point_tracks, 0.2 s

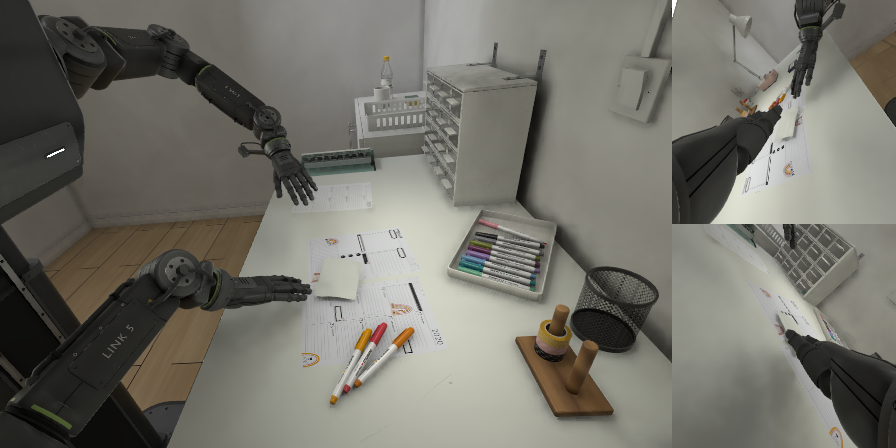R -127 168 614, 22 81 55, 80 -47 38, 24, tips 47 87 63, 22 120 81, 4 127 88, -15 122 82, -34 104 70. L -108 -57 820, 20 89 41, -41 -30 86, 25, tips 47 -87 62, 22 -120 81, 4 -129 85, -14 -121 82, -34 -104 70. Camera 1198, -10 -85 -51
0: (241.5, 266.2, 0.549)
1: (255.1, 321.7, 0.606)
2: (276.1, 307.8, 0.623)
3: (0.047, 0.087, 0.063)
4: (0.022, 0.120, 0.081)
5: (0.004, 0.127, 0.088)
6: (-0.015, 0.122, 0.082)
7: (-0.034, 0.104, 0.070)
10: (277.5, 151.6, 0.771)
11: (288.2, 197.5, 0.839)
12: (293.7, 201.9, 0.800)
13: (0.047, -0.087, 0.062)
14: (0.022, -0.120, 0.081)
15: (0.004, -0.129, 0.085)
16: (-0.014, -0.121, 0.082)
17: (-0.034, -0.104, 0.070)

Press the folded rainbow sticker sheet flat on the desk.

0: (231.3, 262.8, 0.533)
1: (246.1, 320.2, 0.589)
2: (267.8, 306.2, 0.606)
4: (0.023, 0.119, 0.082)
5: (0.004, 0.128, 0.087)
7: (-0.034, 0.104, 0.071)
10: (277.3, 151.6, 0.770)
11: (288.1, 197.5, 0.839)
12: (293.5, 201.9, 0.800)
15: (0.004, -0.128, 0.086)
16: (-0.014, -0.121, 0.083)
17: (-0.034, -0.104, 0.071)
